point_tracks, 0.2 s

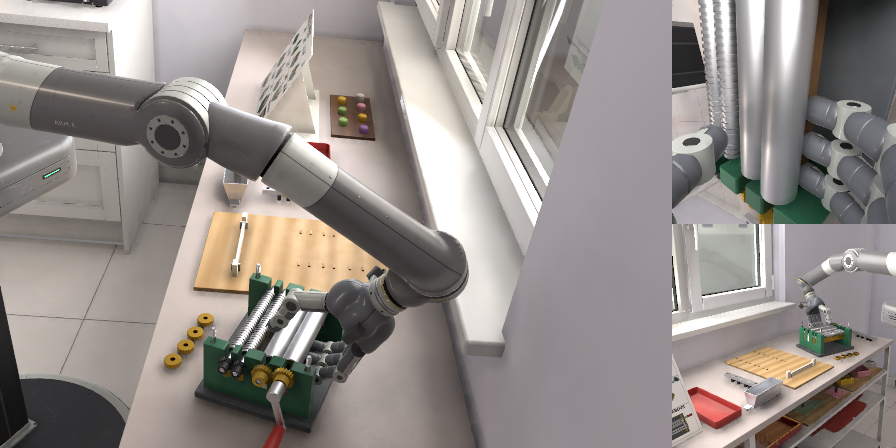R -52 196 1087, -68 49 54, 67 72 20, 56, tips 0 -57 176, 30 23 177, 0 23 176, -30 22 176. Base. Camera 858, 10 -83 -54
0: (354.9, 314.0, 1.022)
1: (286.1, 329.2, 1.079)
2: (318.4, 361.5, 1.094)
3: (0.000, -0.057, 0.176)
4: (0.030, 0.023, 0.177)
5: (0.000, 0.023, 0.176)
6: (-0.030, 0.022, 0.176)
base: (0.000, 0.000, 0.000)

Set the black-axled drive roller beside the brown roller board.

0: (353.8, 312.6, 1.022)
1: (288.2, 330.9, 1.080)
2: (314.0, 356.9, 1.093)
4: (0.030, 0.014, 0.174)
5: (0.000, 0.017, 0.175)
6: (-0.030, 0.015, 0.174)
